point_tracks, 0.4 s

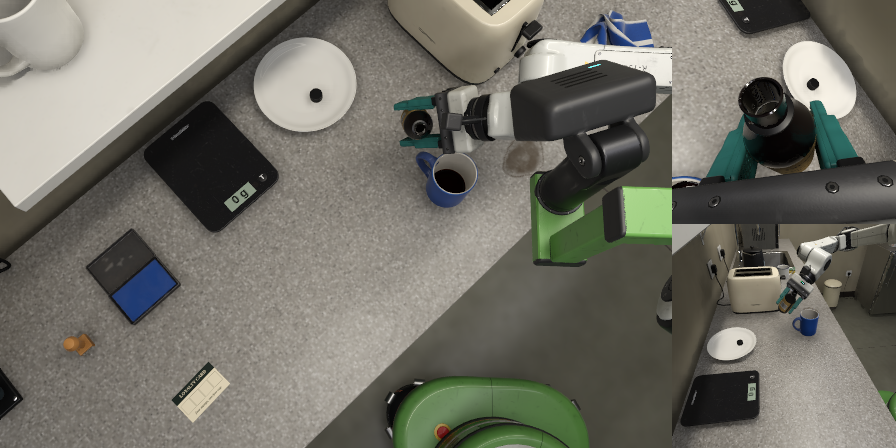R 118 -166 969, -76 -5 65, -20 -93 -31, 50. Camera 1059, -2 -23 -97
0: (472.2, 117.9, 0.891)
1: (409.4, 142.9, 0.979)
2: (402.6, 101.6, 0.958)

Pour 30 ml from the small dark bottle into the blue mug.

0: (404.7, 119.4, 0.895)
1: (343.7, 142.6, 0.973)
2: (343.7, 108.6, 0.970)
